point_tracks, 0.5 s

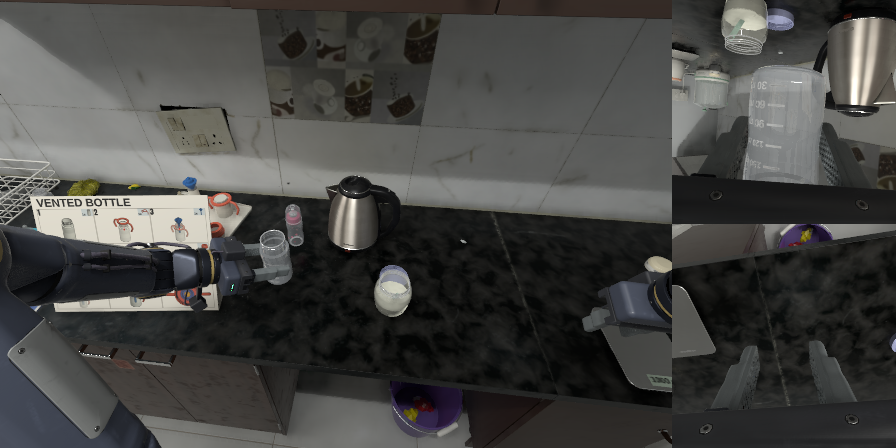R 422 157 495, 6 50 86, -99 -11 13, 41. L -121 73 654, 81 -3 59, -49 -60 64, 56. Base. Head 7 43. Camera 738, 0 -73 -68
0: (675.0, 302.7, 0.391)
1: (630.6, 328.0, 0.491)
2: (586.8, 322.0, 0.499)
10: (215.2, 265.2, 0.584)
11: (269.1, 246.8, 0.679)
12: (282.8, 271.6, 0.630)
base: (0.000, 0.000, 0.000)
head: (0.122, 0.751)

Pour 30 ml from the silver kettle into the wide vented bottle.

0: (569.5, 254.6, 0.451)
1: (548.3, 276.3, 0.557)
2: (510.7, 271.1, 0.566)
10: (214.5, 263.6, 0.583)
11: (270.0, 247.5, 0.674)
12: (281.3, 269.4, 0.631)
